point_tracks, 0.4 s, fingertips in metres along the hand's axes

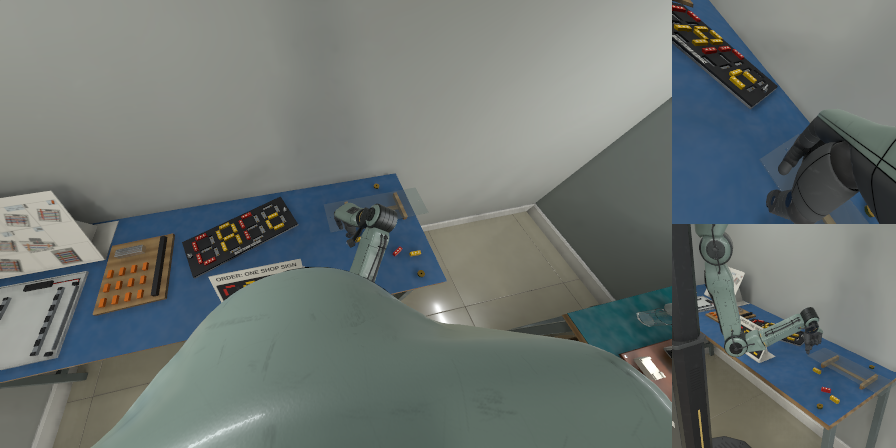R 34 24 869, -1 50 87, -61 -69 39, 12, tips 20 34 149, 20 78 150, 8 53 90, -13 48 79. Base. Camera 863, 0 -51 -86
0: (345.4, 212.5, 0.765)
1: (346.3, 232.0, 0.863)
2: (341.1, 226.2, 0.875)
3 thumb: (0.020, 0.034, 0.149)
4 index: (0.020, 0.078, 0.150)
5 middle: (0.008, 0.053, 0.090)
6 ring: (-0.013, 0.048, 0.079)
base: (0.000, 0.000, 0.000)

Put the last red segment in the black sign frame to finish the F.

0: (372.1, 217.5, 0.759)
1: (370.1, 236.7, 0.856)
2: (364.4, 231.0, 0.869)
4 index: (0.021, 0.079, 0.150)
5 middle: (0.007, 0.052, 0.089)
